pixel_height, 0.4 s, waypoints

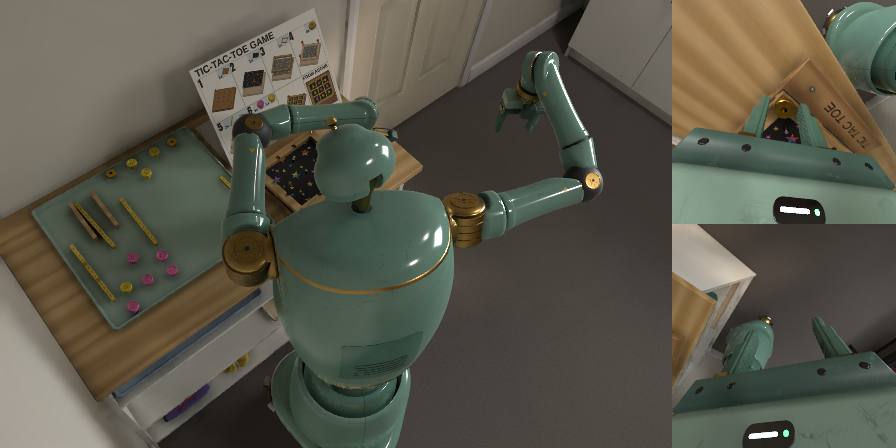R 538 1183 1056, 0 100 0, 100 0 6, 75. L 128 1324 1018, 0 100 -1, -26 -1 -97, 39. Base. Camera 1386, 5 85 53, 100 -5 0

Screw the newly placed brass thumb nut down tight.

R512125204 L355164063500500500492 B500500500
